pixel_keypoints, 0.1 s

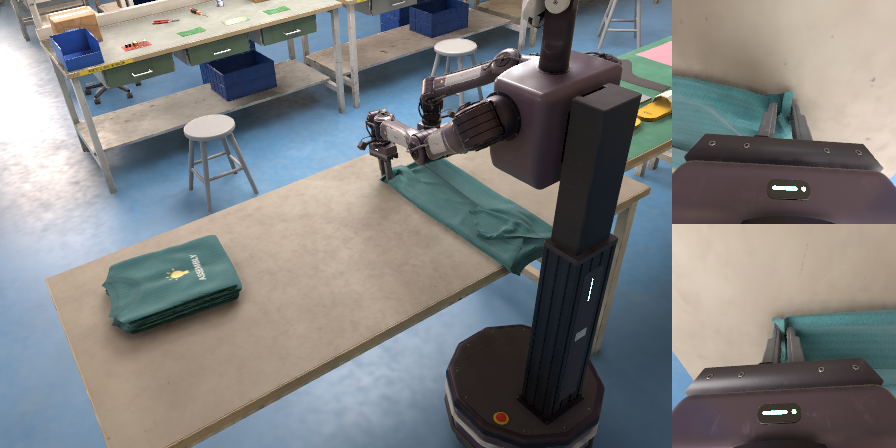R 353 -255 2253, 7 81 59, 54 46 -70, 8. L 181 -174 2164, 17 88 45, -51 -31 80, 20. Base. Camera 1147, -8 -81 -58

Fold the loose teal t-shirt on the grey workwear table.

R594354501592396499594399502 L545380501547426498551429502 B500500500
